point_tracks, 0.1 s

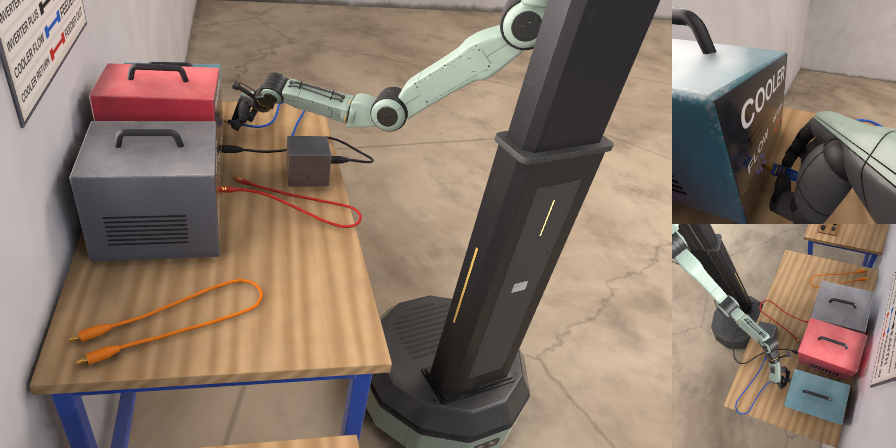R -330 -318 1803, -57 68 47, -8 -61 78, 3, tips 22 40 129, 24 69 131, 8 54 77, -14 52 68. Base. Camera 1725, 8 -79 -61
0: (251.0, 95.0, 1.747)
1: (232.2, 125.9, 1.794)
2: (232.7, 122.5, 1.812)
3: (0.022, 0.040, 0.129)
4: (0.024, 0.069, 0.131)
5: (0.008, 0.054, 0.077)
6: (-0.014, 0.052, 0.068)
base: (0.000, 0.000, 0.000)

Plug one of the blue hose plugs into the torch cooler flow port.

0: (250.6, 94.7, 1.747)
1: (231.9, 125.4, 1.795)
2: (232.3, 122.3, 1.811)
3: (0.023, 0.044, 0.127)
4: (0.025, 0.065, 0.128)
6: (-0.014, 0.052, 0.069)
base: (0.000, 0.000, 0.001)
